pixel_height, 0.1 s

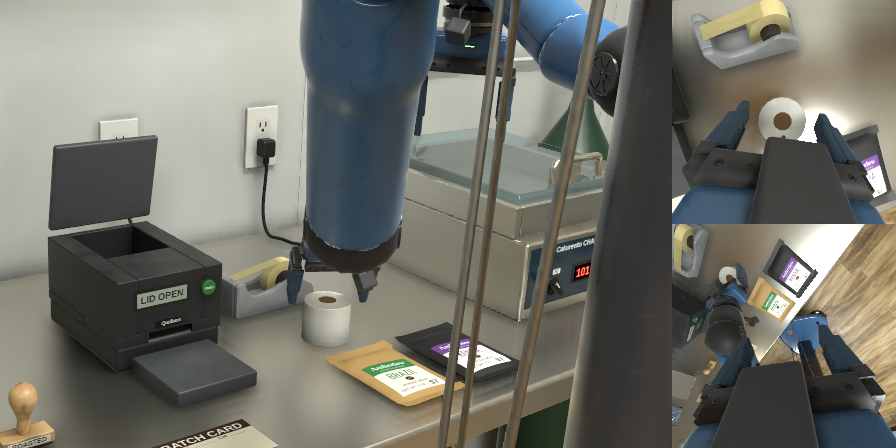R 175 273 1276, 0 100 0, 100 0 -10, 94. L 24 548 1380, -11 87 49, 98 0 22, 94. Camera 620, 2 31 95, 100 -7 0

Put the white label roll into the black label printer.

R458127348 L326295065500500500500
